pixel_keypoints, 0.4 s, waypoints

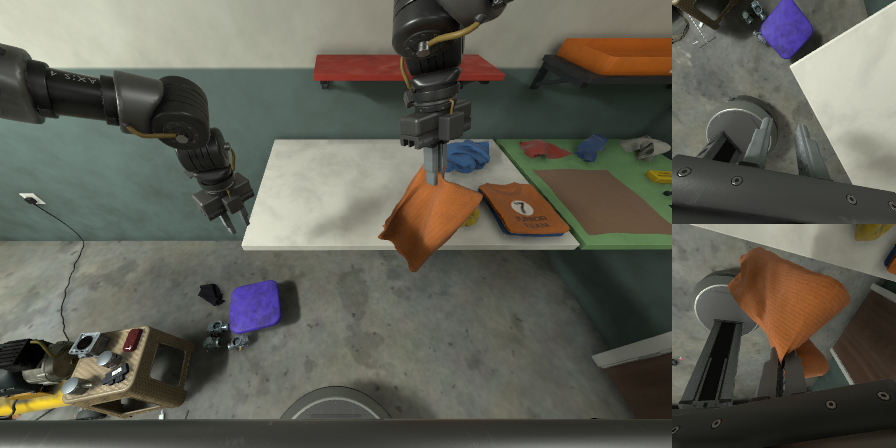R 188 -89 453, 22 82 53, 89 -39 24, 4. L -243 1 597, 0 66 75, 69 -55 48, 28. Base. Head 0 49. Camera 1393, 0 -66 -75

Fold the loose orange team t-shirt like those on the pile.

R611332466612433485618425487 L385444500 B500500500
